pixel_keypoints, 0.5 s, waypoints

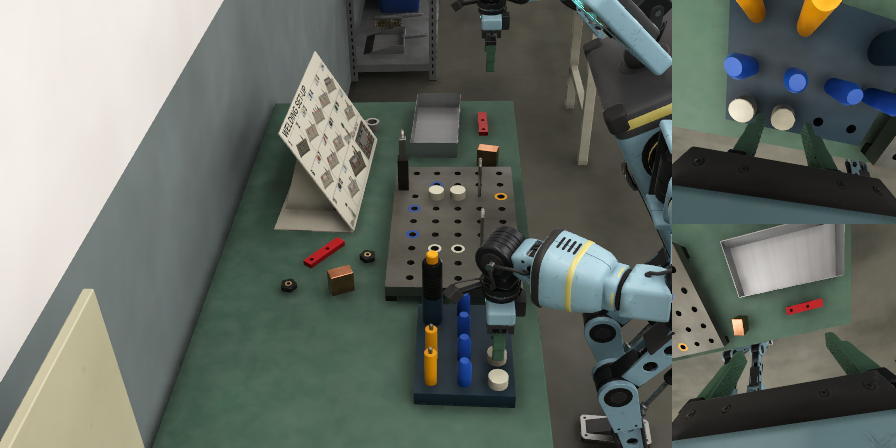R 389 -424 2115, 7 81 58, 12 -59 80, 110. L 295 216 1526, 8 80 59, 11 -60 80, 50. Base. Camera 1165, -7 -81 -59

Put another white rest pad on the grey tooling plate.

R653182500 L662618511658669510660710511 B500500500
